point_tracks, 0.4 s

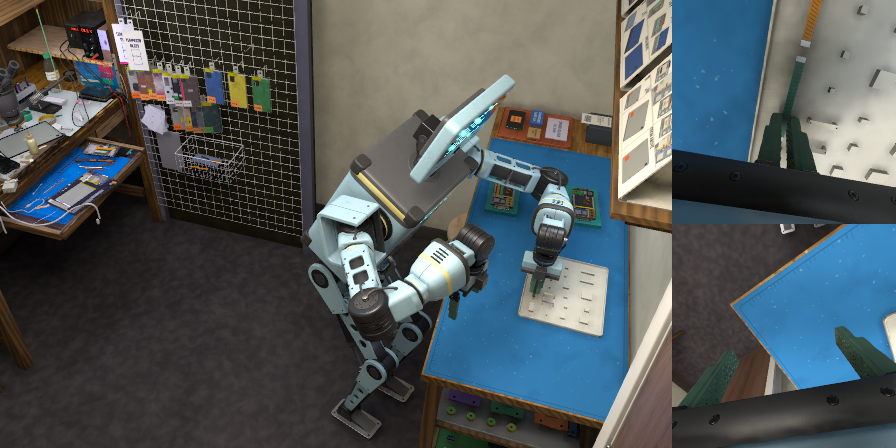R 336 201 1730, 0 76 65, 61 -51 60, 110. L 605 196 2008, -1 76 65, 93 24 -27, 8. Base. Camera 2329, 0 -76 -65
0: (469.6, 266.9, 1.652)
1: (450.8, 314.7, 1.691)
2: (475.5, 285.8, 1.769)
10: (542.7, 258.8, 1.930)
11: (539.0, 288.7, 2.004)
12: (529.8, 286.3, 2.012)
base: (0.000, 0.000, 0.000)

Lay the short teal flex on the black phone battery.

0: (469.5, 266.9, 1.652)
1: (450.8, 314.7, 1.691)
2: (475.4, 285.8, 1.769)
10: (548.1, 243.2, 1.932)
11: (544.4, 273.7, 2.006)
12: (534.9, 271.3, 2.014)
